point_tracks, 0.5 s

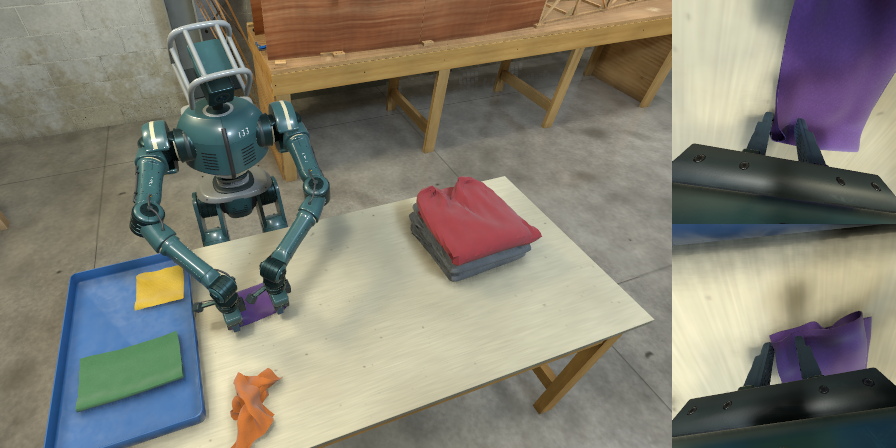R -322 314 1284, -4 65 76, -43 -70 57, 31. L -191 269 1331, -4 65 76, -43 -70 57, 32. Base. Camera 1938, 0 -71 -70
0: (227.3, 303.5, 1.192)
1: (235.9, 329.0, 1.269)
2: (231.2, 315.5, 1.298)
10: (274.3, 285.3, 1.239)
11: (274.2, 298.4, 1.345)
12: (279.7, 311.2, 1.316)
base: (0.000, 0.000, 0.000)

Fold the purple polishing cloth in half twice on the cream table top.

0: (227.9, 304.4, 1.198)
1: (235.6, 328.2, 1.279)
2: (231.5, 316.3, 1.303)
10: (274.4, 286.3, 1.245)
11: (274.2, 299.0, 1.350)
12: (278.9, 310.2, 1.326)
